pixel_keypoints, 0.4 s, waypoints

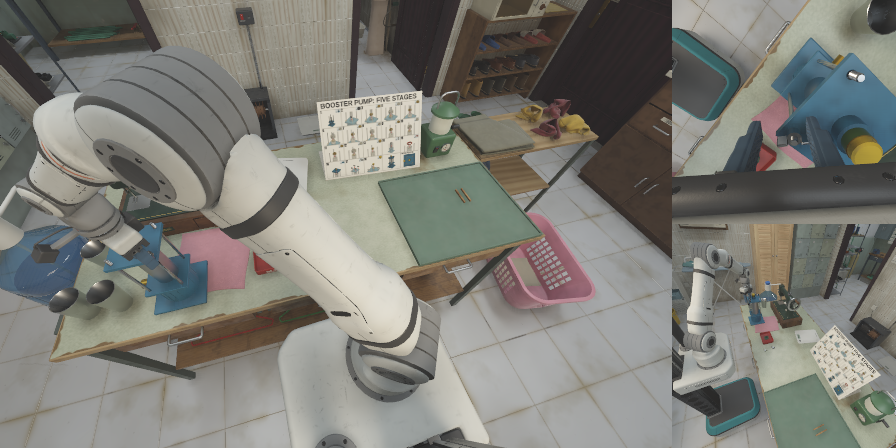R -431 77 593, 0 59 81, -87 -40 29, 45. Base. Camera 801, 0 -59 -81

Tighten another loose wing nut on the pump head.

R274493517321551513300530516 B500500500
